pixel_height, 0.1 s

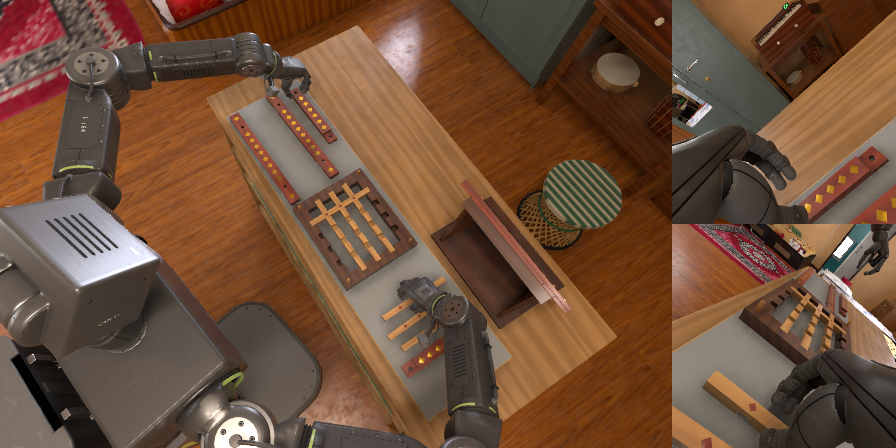R 166 999 190, -6 100 -4, -54 1 84, 22, tips 13 22 105, 19 56 106, 5 56 105, -8 34 56, -18 33 50. L -105 885 705, 0 100 0, -82 0 -57, 22, tips 12 -22 105, 19 -57 105, 5 -56 105, -8 -34 55, -17 -33 50. Base. Camera 1041, -1 93 36, 100 1 0

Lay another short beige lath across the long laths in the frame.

R407301030501500500500t500500500m499500500r500500500l500500501 L296091156500500500499t499500499i500500500m500500500r500500499l500500500 B500500500
